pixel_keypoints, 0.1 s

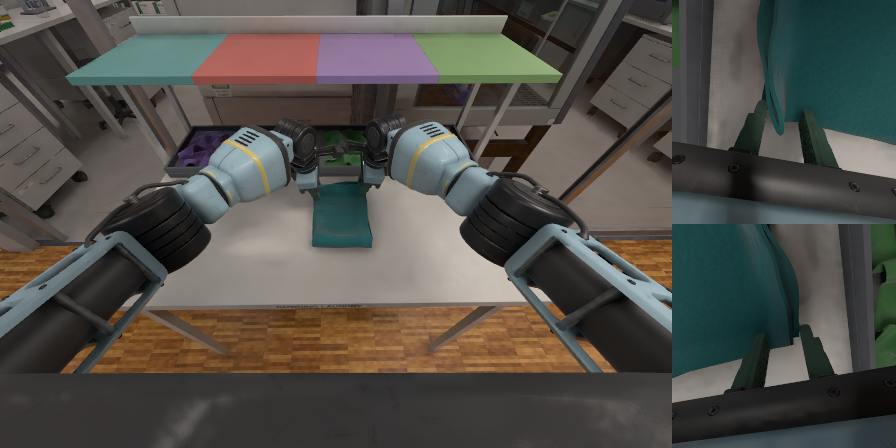R 78 -113 714, -16 41 90, 0 -91 42, 34. L -56 -98 704, 15 41 90, 0 91 -42, 35. Base. Head 0 52. Camera 1337, 0 -62 -78

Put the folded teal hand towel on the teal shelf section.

R537399505525451502525426507 L469405503480458501480431505 E500500
